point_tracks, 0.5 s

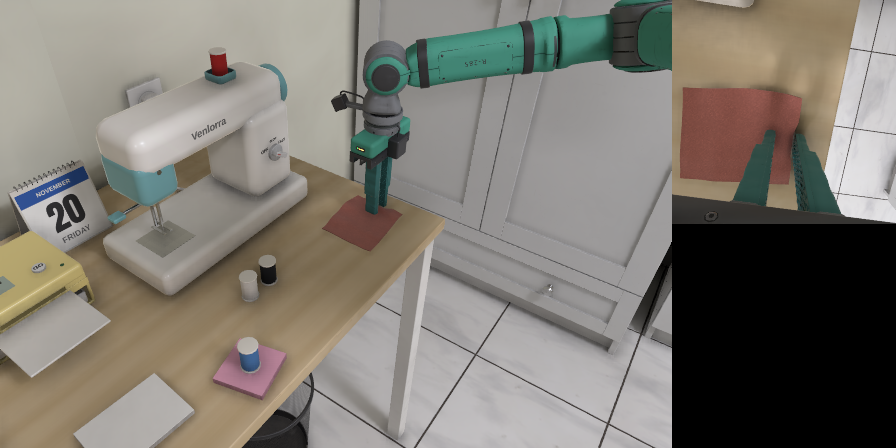R 79 -41 1052, -1 78 62, 59 -49 63, 21. Camera 634, 1 -78 -62
0: (379.1, 148.8, 0.977)
1: (369.5, 207.1, 1.039)
2: (381.0, 197.3, 1.065)

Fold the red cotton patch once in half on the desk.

0: (377.0, 151.8, 0.975)
1: (369.6, 208.5, 1.041)
2: (377.4, 201.7, 1.058)
